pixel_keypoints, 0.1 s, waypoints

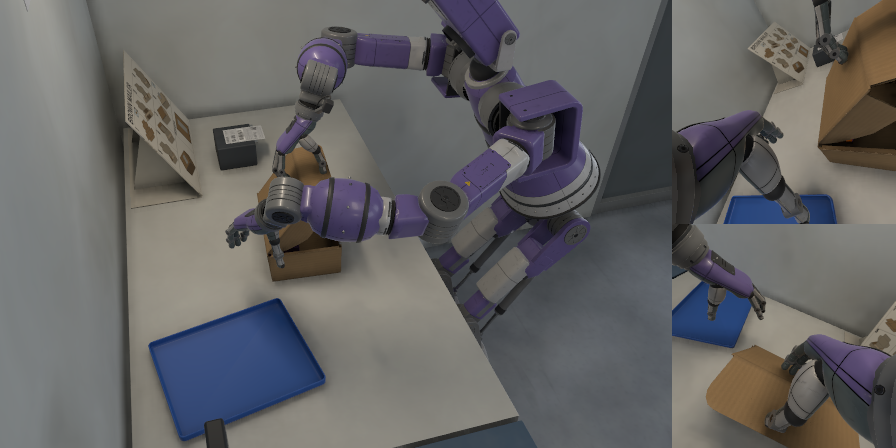R -71 -111 1452, 32 81 49, -94 34 4, 67, tips 15 6 124, 21 88 125, 4 88 125, -13 88 121. L -161 56 1348, 1 76 64, 76 42 -50, 96, tips 15 13 123, 21 -106 124, 4 -106 125, -13 -107 121. Base. Camera 1063, 0 -77 -64

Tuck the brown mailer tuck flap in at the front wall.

R463362505491425510458439506t500500501i499500500 L419472501t500498501i500500500m500500500r500500500 B500500500
